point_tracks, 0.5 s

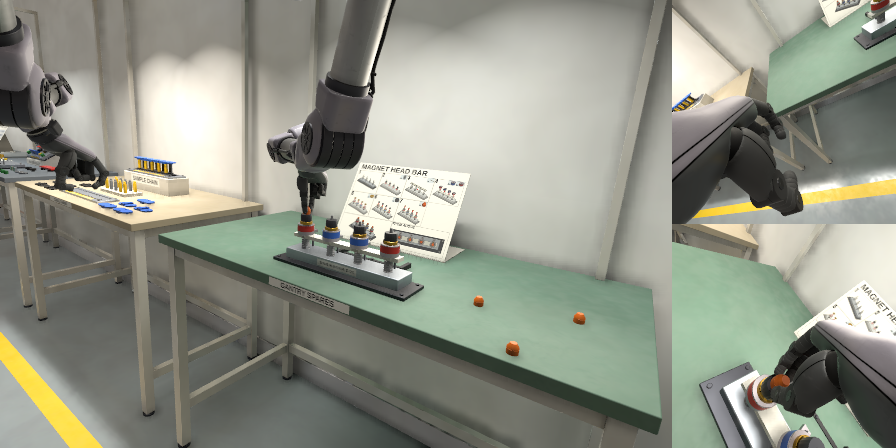R -85 -45 1117, -5 97 23, 13 -22 97, 13, tips 14 33 124, 22 61 125, 5 62 125, -12 43 56, -28 40 51. L -607 -80 941, -5 97 23, -35 20 -91, 26, tips 16 -18 109, 23 -75 110, 5 -43 74, -11 -40 66, -27 -38 59. Base. Camera 1235, 5 -97 -23
0: (306.6, 164.8, 1.089)
1: (303.8, 208.3, 1.101)
2: (306.1, 206.2, 1.133)
3: (0.014, 0.033, 0.124)
4: (0.022, 0.061, 0.125)
5: (0.005, 0.062, 0.125)
6: (-0.012, 0.043, 0.056)
7: (-0.028, 0.040, 0.051)
10: (76.1, 138.5, 0.913)
11: (71.9, 190.9, 0.920)
12: (90.1, 188.5, 0.962)
13: (0.016, -0.018, 0.109)
14: (0.023, -0.075, 0.110)
15: (0.005, -0.043, 0.074)
16: (-0.011, -0.040, 0.066)
17: (-0.027, -0.038, 0.059)
base: (0.000, 0.000, 0.000)

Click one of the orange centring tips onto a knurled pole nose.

0: (306.8, 164.7, 1.088)
1: (303.6, 208.8, 1.093)
2: (306.9, 205.8, 1.138)
3: (0.014, 0.025, 0.123)
4: (0.023, 0.069, 0.125)
5: (0.005, 0.070, 0.125)
6: (-0.012, 0.042, 0.059)
7: (-0.028, 0.039, 0.053)
10: (76.1, 138.6, 0.913)
11: (71.9, 191.1, 0.919)
12: (90.2, 188.7, 0.962)
14: (0.024, -0.075, 0.110)
15: (0.005, -0.043, 0.073)
16: (-0.012, -0.040, 0.065)
